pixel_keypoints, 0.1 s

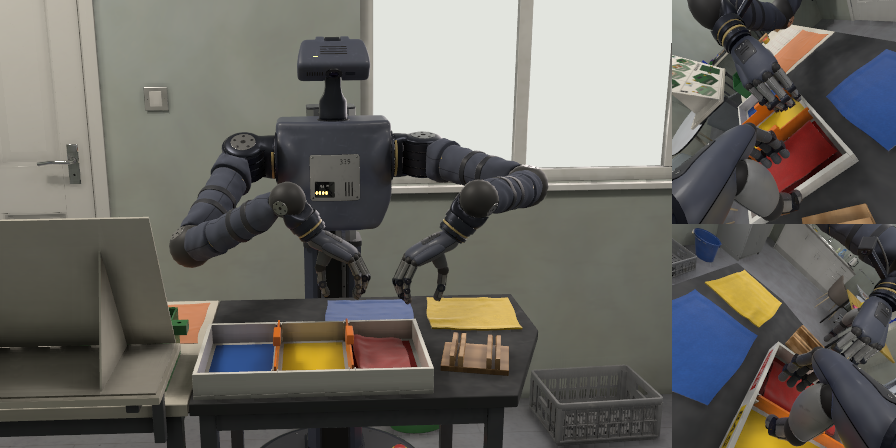R 10 137 1645, 1 97 24, 100 -1 0, 46, tips 15 16 124, 21 77 125, 4 77 125, -13 78 122, -28 80 110. L 171 139 1577, 2 97 24, 100 -1 -1, 44, tips 15 -18 124, 21 -76 125, 4 -76 126, -12 -77 121, -28 -79 109. Base. Camera 661, -1 -97 -25

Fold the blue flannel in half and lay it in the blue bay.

R501511510485595510519595510t500499500i500500500m500501500r500500500l500501500 L591508525608593525574594525t500502500i500499500m500498500r500498500l500499500 B500500500
